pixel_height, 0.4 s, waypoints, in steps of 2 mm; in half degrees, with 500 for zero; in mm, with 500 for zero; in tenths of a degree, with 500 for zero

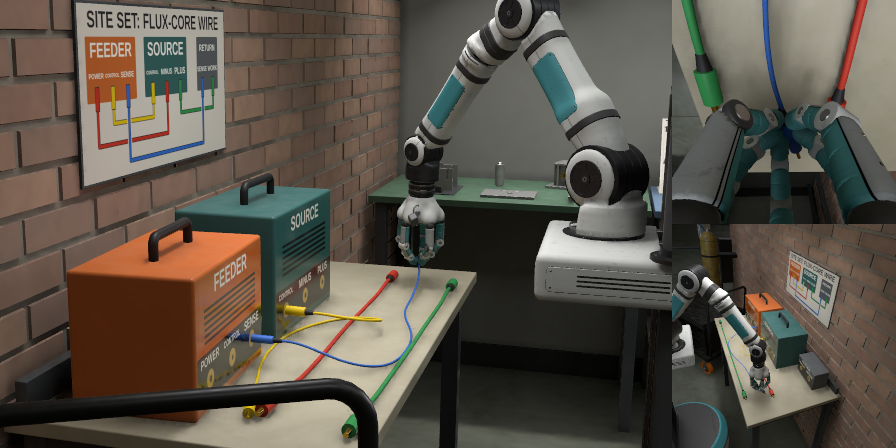R 193 496 2097, -1 100 8, -36 -8 93, 13, tips 0 -14 145, 13 -3 145, 11 12 146, -12 9 145, -8 -4 142. Base. Camera 1359, 0 20 98, 100 -1 0

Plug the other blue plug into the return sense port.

R399257433501450503487t500504498i492502496m492492494r510495494l503502498 B500500500
